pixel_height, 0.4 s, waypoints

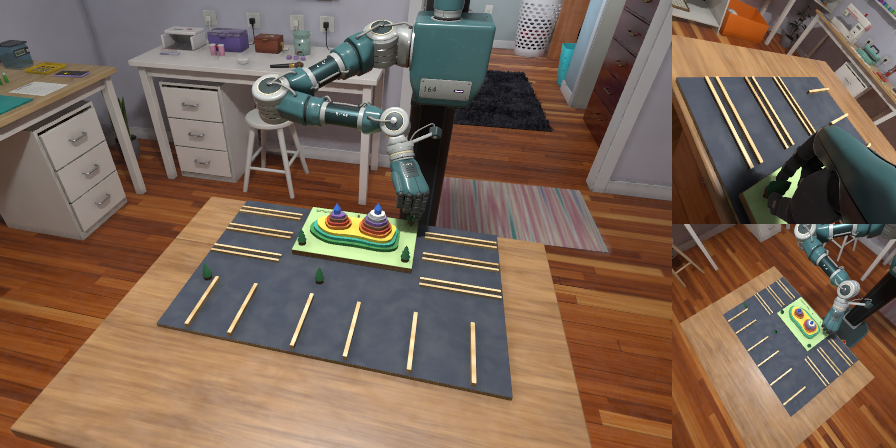R 188 605 842, 0 100 -3, 31 -3 -95, 4, tips 15 33 124, 16 59 126, 7 44 67, -10 42 59, -21 40 53. Camera 667, 0 60 80, 100 0 0

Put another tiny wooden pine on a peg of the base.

R411215057500500500496t501506498i500494498m500500501r500499501l500500500
